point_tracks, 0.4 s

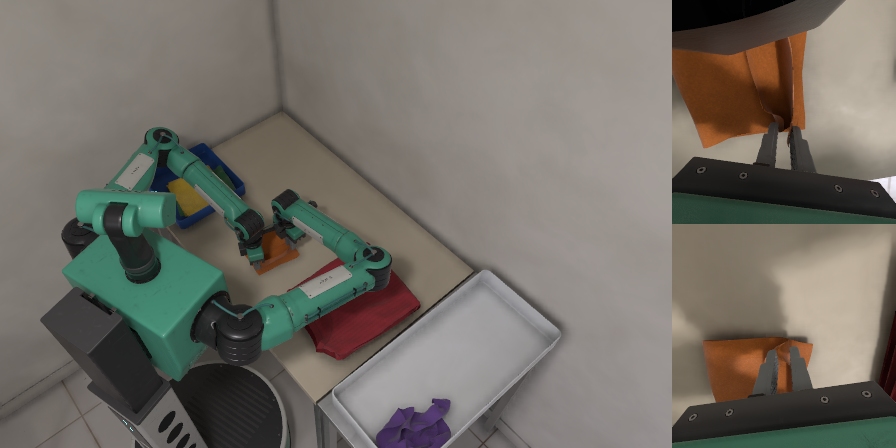R -151 66 1856, 0 61 79, 68 58 -45, 16. L -260 128 1818, 0 61 79, 29 76 -59, 16. Base. Camera 1543, 0 -61 -79
0: (287.5, 220.6, 1.761)
1: (286.6, 239.4, 1.864)
2: (293.5, 245.8, 1.848)
10: (251.5, 240.6, 1.723)
11: (256.8, 266.5, 1.807)
12: (254.6, 257.8, 1.828)
base: (0.000, 0.000, 0.000)

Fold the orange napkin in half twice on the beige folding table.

0: (289.1, 219.2, 1.745)
1: (287.7, 237.9, 1.849)
2: (295.4, 245.0, 1.831)
10: (251.3, 240.5, 1.704)
11: (256.7, 266.8, 1.788)
12: (254.4, 257.8, 1.810)
